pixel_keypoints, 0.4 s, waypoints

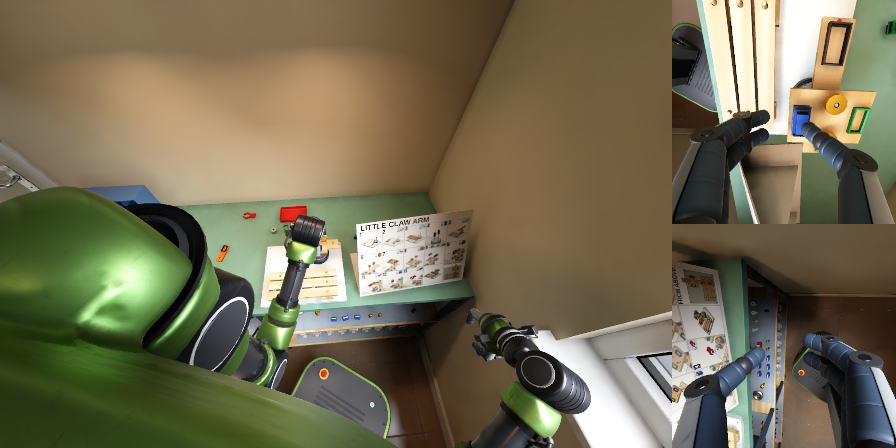R 385 300 618, 13 41 90, 21 88 -43, 41, tips 0 -30 145, 12 28 147, -12 29 147. L -73 91 804, 0 59 81, -4 -81 59, 35, tips 0 28 147, 12 -24 146, -12 -24 146. Base. Camera 1655, 0 -61 -79

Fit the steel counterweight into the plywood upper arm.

R660663501631640503644681498t500501500i500500500m500501500 L476506494479527491479543498t500498498i500500500m500500500 B500500500
